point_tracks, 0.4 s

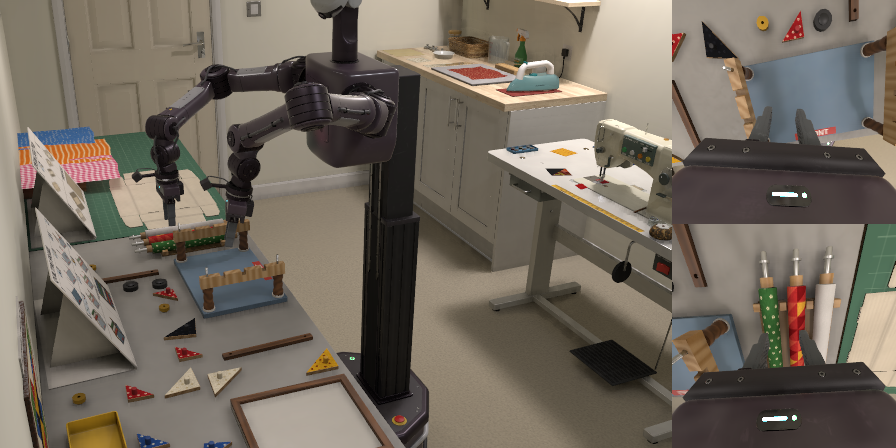R -504 -16 2222, -3 92 40, -43 -37 82, 43. L -282 39 1930, -24 90 37, -15 -41 90, 34. Base. Camera 997, 1 -91 -41
0: (166.3, 180.5, 2.174)
1: (171.4, 221.6, 2.196)
2: (166.3, 214.0, 2.248)
10: (236.5, 196.3, 1.886)
11: (227.9, 233.6, 1.954)
12: (228.3, 242.3, 1.906)
base: (0.000, 0.000, 0.000)

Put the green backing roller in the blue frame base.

0: (163.1, 188.2, 2.156)
1: (168.7, 229.4, 2.178)
2: (164.2, 221.5, 2.231)
10: (255.0, 204.8, 1.803)
11: (242.2, 241.7, 1.873)
12: (240.2, 251.0, 1.824)
